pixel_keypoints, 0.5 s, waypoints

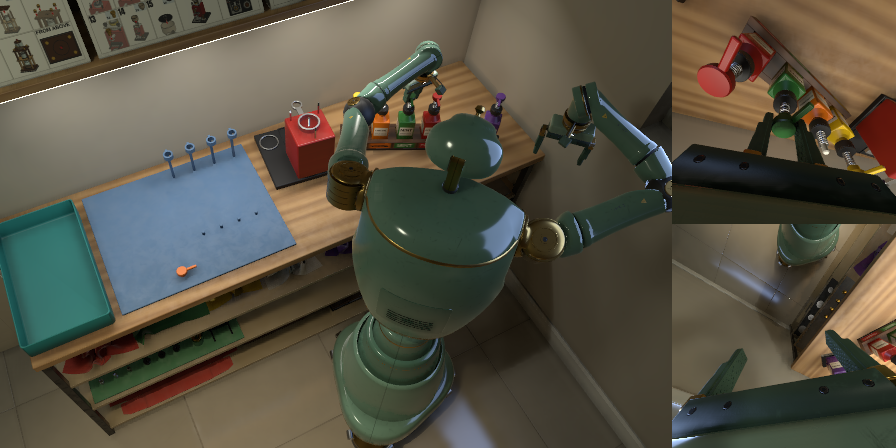R 612 -192 1675, -4 55 83, -95 -28 15, 110. L 248 -421 2009, -14 39 91, -86 41 -31, 30. Base. Camera 2451, 4 -55 -83

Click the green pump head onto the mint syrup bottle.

R735349501743403501696385501 L583276500565314498582304501 B500500500
